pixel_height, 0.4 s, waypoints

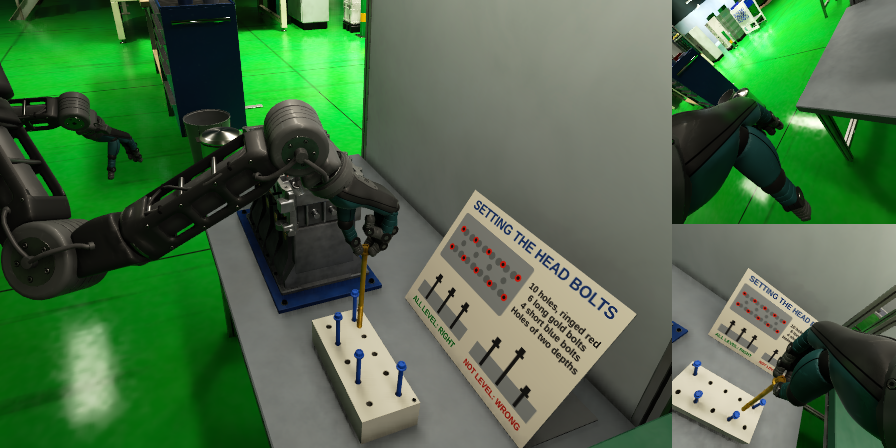R 45 427 611, 0 100 0, 93 0 37, 4, tips 15 37 124, 24 57 125, 6 56 125, -10 43 56. L -594 619 1272, 0 100 0, -31 0 -95, 96, tips 15 12 123, 21 -106 124, 4 -106 125, -13 -107 122. Camera 782, 0 54 84, 100 0 0

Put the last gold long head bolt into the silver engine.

R343160433501500499496t501513495i499494498m500493497r500500500 L124165163500500500500
